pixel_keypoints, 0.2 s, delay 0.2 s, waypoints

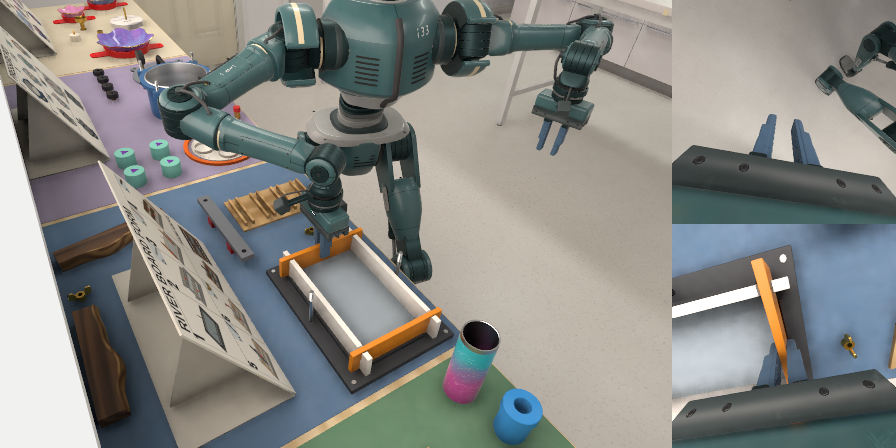R -28 52 1001, -5 76 65, -54 -57 62, 9. L 492 -179 1122, -5 76 64, -76 -44 47, 22. Base. Camera 733, 5 -76 -65

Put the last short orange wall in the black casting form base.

R487470503491546499481528507 L727312500701379500718389500 B500500500
